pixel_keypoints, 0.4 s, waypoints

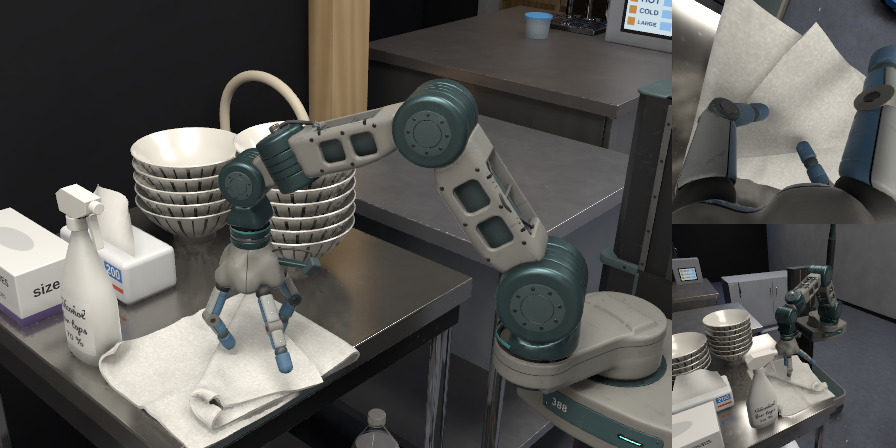R -129 169 1310, -2 91 42, -89 18 -42, 60, tips 0 -40 158, 124 0 138, 0 39 158, -124 0 138. Camera 1583, 1 -90 -43

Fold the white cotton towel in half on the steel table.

R421571517449660517399679517t500500500i500500500m500500500r500500500
